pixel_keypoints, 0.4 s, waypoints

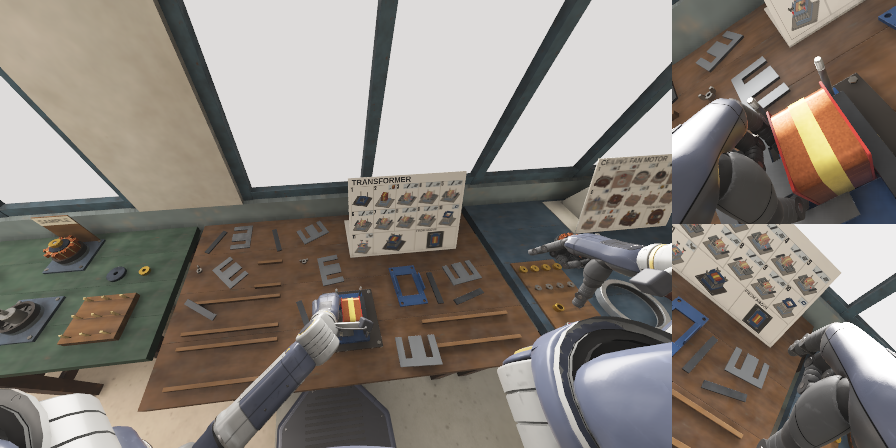R 454 104 465, 0 65 76, -19 -75 64, 72, tips 15 -12 123, 15 105 124, 6 43 74, -10 40 66, -21 39 60. L 5 279 682, 18 64 75, 8 75 -66, 28, tips 15 -17 124, 14 -76 125, 7 -45 63, -10 -43 56, -22 -42 51. Base. Camera 1540, 0 -65 -76

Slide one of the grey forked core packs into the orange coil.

R769522500734603505700548496t500500500i500500500m500500501r500500501l501500500 L491612492499648489498620498t500500501i500499500m500501506r500502504l501503504 B500500500
